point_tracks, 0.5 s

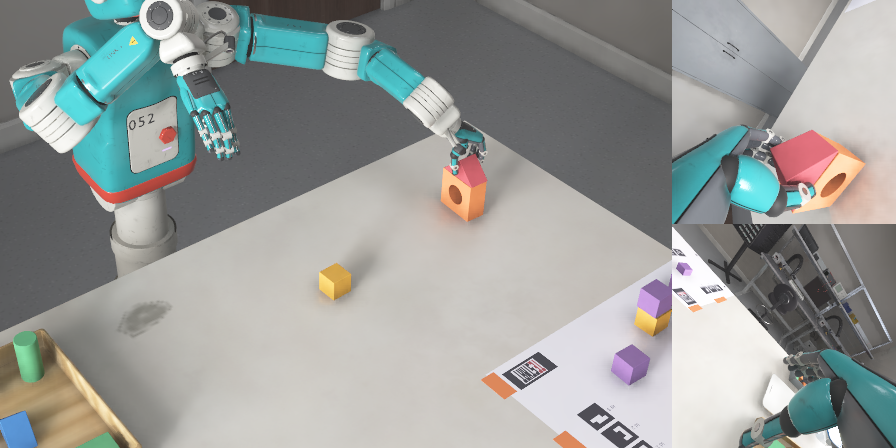R -146 -107 1417, 9 84 54, 50 43 -75, 63, tips 10 -8 81, 14 69 82, 3 70 83, -8 70 80, -19 69 68. L 214 -95 1833, -1 79 62, -85 32 -41, 32, tips 11 -8 82, 14 -51 83, 3 -50 83, -8 -49 81, -18 -45 72. Camera 1143, 1 -79 -62
0: (204.8, 51.0, 1.352)
1: (205.6, 126.5, 1.448)
2: (233.6, 150.9, 1.385)
3: (0.010, -0.008, 0.081)
4: (0.014, 0.069, 0.082)
5: (0.003, 0.070, 0.083)
6: (-0.008, 0.070, 0.080)
7: (-0.019, 0.069, 0.068)
10: (471.8, 102.4, 1.759)
11: (452.8, 169.7, 1.823)
12: (478.5, 160.3, 1.844)
13: (0.011, -0.008, 0.082)
14: (0.014, -0.051, 0.083)
15: (0.003, -0.050, 0.083)
16: (-0.008, -0.049, 0.081)
17: (-0.018, -0.045, 0.072)

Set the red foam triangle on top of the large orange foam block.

0: (204.9, 51.2, 1.352)
1: (205.8, 126.7, 1.448)
2: (233.8, 151.1, 1.385)
10: (473.0, 92.6, 1.748)
11: (446.0, 163.5, 1.805)
12: (487.2, 148.6, 1.839)
13: (0.010, 0.007, 0.082)
14: (0.014, -0.067, 0.083)
15: (0.003, -0.068, 0.082)
16: (-0.009, -0.068, 0.080)
17: (-0.019, -0.066, 0.069)
